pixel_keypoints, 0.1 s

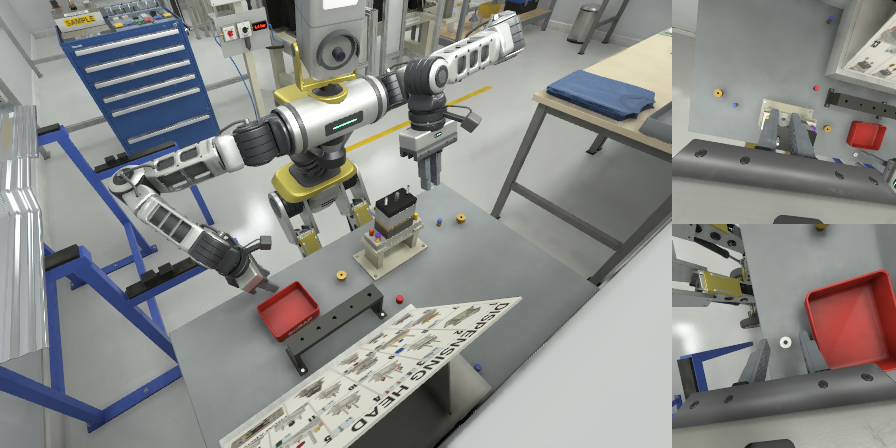R -168 142 805, 39 43 81, 57 58 -58, 42. L 199 -90 676, 20 81 55, -82 44 -36, 16. Base. Camera 714, -5 -68 -73

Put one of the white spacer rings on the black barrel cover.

R402559500 L572343548573425549579420540
